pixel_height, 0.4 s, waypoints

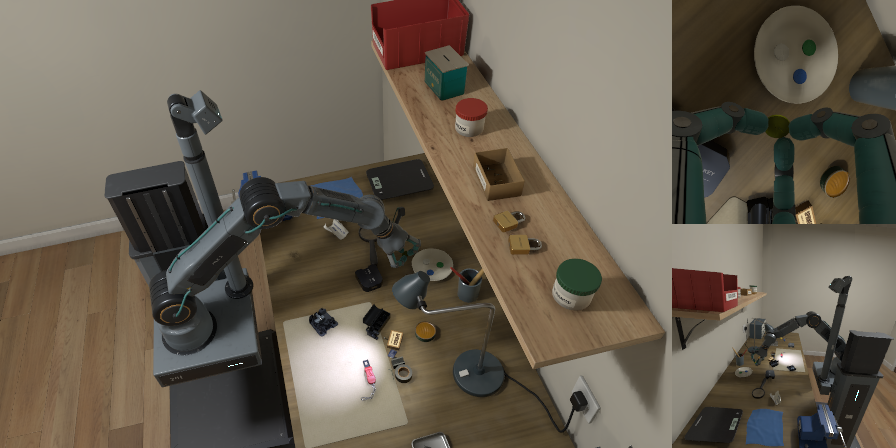R 112 1364 1093, 43 90 8, 49 -15 -86, 17, tips 0 -23 133, 12 7 132, -11 7 132. Camera 1469, -6 74 67, 100 8 0

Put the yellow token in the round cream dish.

R424251090495481481485t500503499i495498497m504497497
